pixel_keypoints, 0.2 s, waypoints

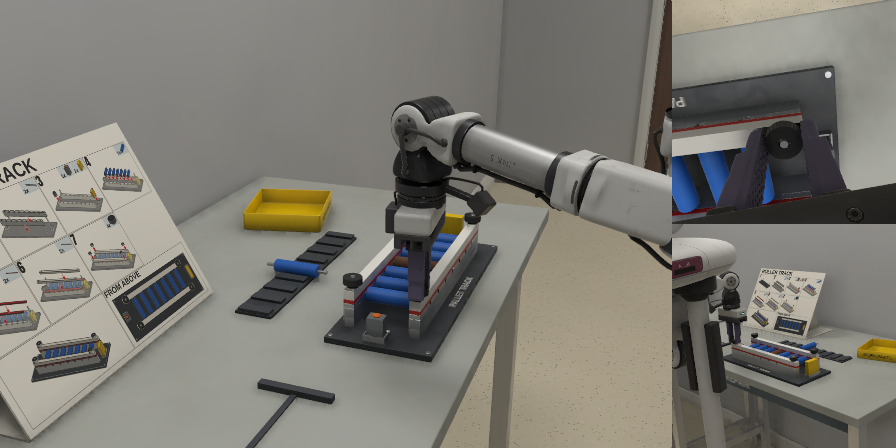R 113 84 1098, 1 94 34, -30 33 -90, 27. Base. Camera 1354, -1 -94 -34

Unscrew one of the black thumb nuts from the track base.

R584466500583586489580595511 B500500500
